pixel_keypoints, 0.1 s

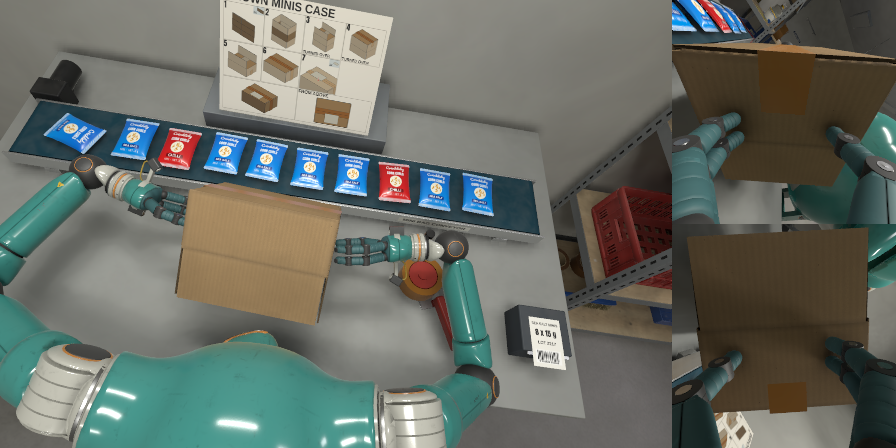R 13 53 847, -100 2 1, 0 17 -99, 92, tips 0 -56 145, 12 53 147, -12 54 146. L -302 -13 840, 91 41 7, 0 17 -99, 93, tips 0 56 145, 12 -55 146, -12 -53 147. Base. Camera 1745, 11 -46 -88

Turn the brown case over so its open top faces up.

R557537512502534497504529514t500502501i500500500m500495503 L312465510358487512371496495t500496501i500506502m500500499 B500500500
